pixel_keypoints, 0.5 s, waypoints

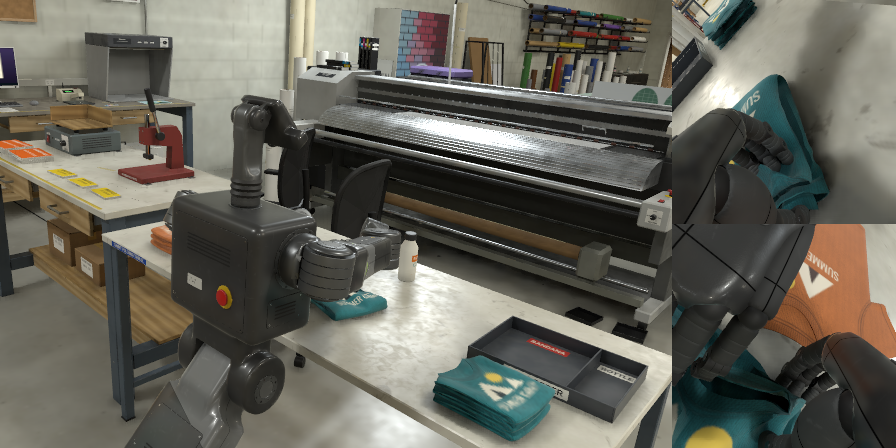R 45 194 1862, 2 97 25, -56 -19 80, 40, tips 15 19 125, 21 74 126, 4 73 125, -12 74 122, -27 73 109. L -63 205 1802, 2 97 25, -57 -19 80, 39, tips 15 -20 125, 21 -74 125, 4 -74 125, -12 -73 122, -28 -73 109. Base. Camera 778, 6 -95 -31

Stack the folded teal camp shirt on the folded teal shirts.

R515539496519597500512591492t500509500i500488500m500490500r500488500l500490500 L479546496476599492484605500t500491500i500510500m500509500r500510500l500510500
